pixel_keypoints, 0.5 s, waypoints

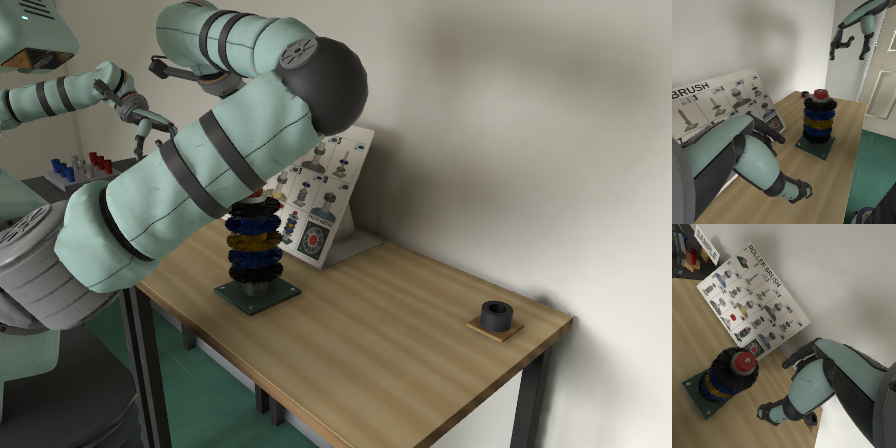R -143 -123 877, 0 91 41, 57 -33 75, 38, tips 12 5 104, 13 74 105, 5 37 62. L -349 -131 1103, 10 95 -28, -99 6 -15, 41, tips 12 -2 104, 12 -76 106, 5 -37 62. Base. Camera 537, 0 -92 -39

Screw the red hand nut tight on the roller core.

R401259444391389442420376449t500500500i501500500m500500500 L323320500308401500340399500t500499500i500500500m500500499 B500500500
